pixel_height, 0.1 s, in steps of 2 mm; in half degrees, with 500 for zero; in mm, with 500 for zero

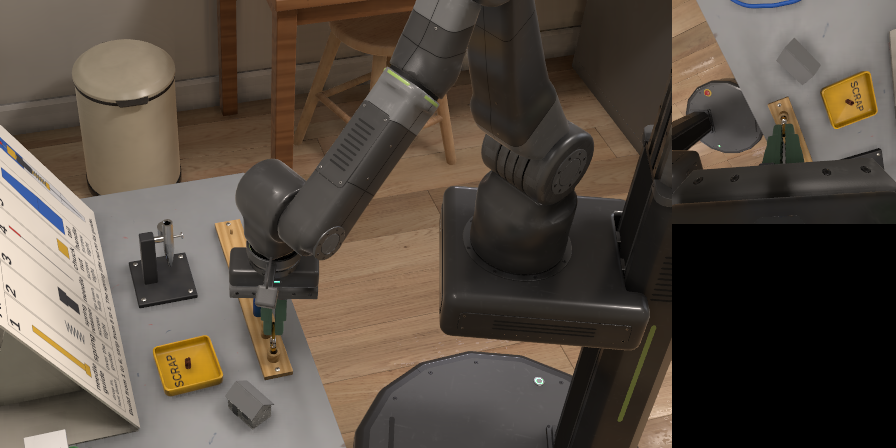R -29 1113 984, 0 100 0, -100 0 -2, 4. Camera 1991, 3 69 73, 100 -5 0

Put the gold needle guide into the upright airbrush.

R265308451500497500496
